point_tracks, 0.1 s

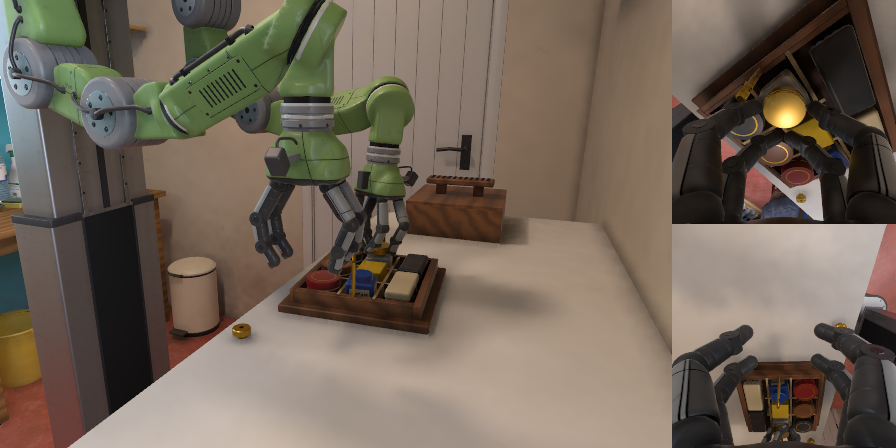R -32 37 567, 0 97 26, -95 -8 30, 61, tips 19 -38 146, 18 38 147, -18 37 147, -18 -38 146. L 69 37 865, -9 98 20, 59 22 -78, 44, tips 18 31 147, 18 -29 147, -18 -9 147, -18 8 147. Base. Camera 333, 0 -97 -26
0: (307.0, 154.2, 0.536)
1: (340.2, 257.3, 0.555)
2: (278.0, 250.5, 0.579)
3: (0.019, -0.038, 0.146)
4: (0.018, 0.038, 0.147)
5: (-0.018, 0.037, 0.147)
6: (-0.018, -0.038, 0.146)
10: (379.6, 178.5, 0.841)
11: (384.2, 247.6, 0.840)
12: (361.5, 239.0, 0.890)
13: (0.018, 0.031, 0.147)
14: (0.018, -0.029, 0.147)
15: (-0.018, -0.009, 0.147)
16: (-0.018, 0.008, 0.147)
base: (0.000, 0.000, 0.000)

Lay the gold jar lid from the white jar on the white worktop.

0: (307.0, 154.2, 0.536)
1: (339.9, 257.3, 0.555)
2: (278.2, 250.5, 0.579)
3: (0.018, -0.039, 0.146)
5: (-0.018, 0.037, 0.146)
6: (-0.018, -0.037, 0.146)
10: (379.9, 178.3, 0.840)
11: (386.7, 247.0, 0.842)
12: (361.0, 239.8, 0.883)
13: (0.018, 0.028, 0.146)
14: (0.018, -0.026, 0.146)
15: (-0.018, -0.004, 0.146)
16: (-0.018, 0.003, 0.146)
